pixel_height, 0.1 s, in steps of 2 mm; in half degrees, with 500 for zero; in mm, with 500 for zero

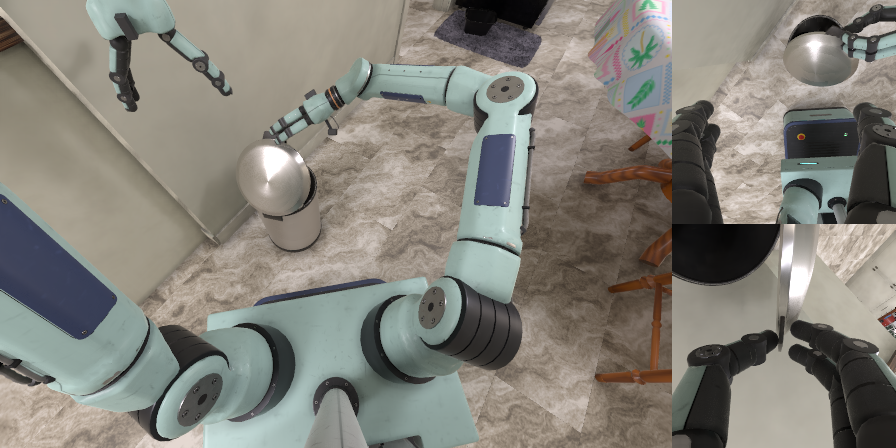R -166 605 615, -85 49 -20, -18 -62 -77, 12, tips 0 -18 177, 15 16 178, -15 17 178. L -317 365 485, 0 100 0, 98 0 17, 152, tips 0 92 177, 15 -91 178, -15 -91 178. Camera 1166, 0 89 46, 100 0 0

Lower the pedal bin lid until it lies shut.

R282133271489504507499t500500500i500500500m500500500 L176091401500500500500
